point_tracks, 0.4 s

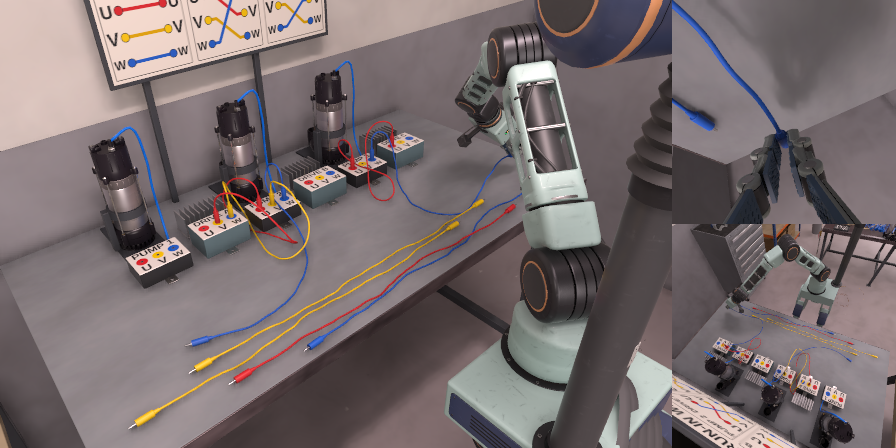R 470 -197 1380, 57 33 75, -53 -55 64, 11. Base. Camera 715, -4 -82 -56
0: (496.6, 127.8, 1.289)
1: (515.8, 151.8, 1.370)
2: (507.2, 146.4, 1.390)
base: (0.000, 0.000, 0.000)

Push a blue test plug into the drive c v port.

0: (481.7, 103.5, 1.259)
1: (491.5, 136.4, 1.347)
2: (488.3, 131.2, 1.359)
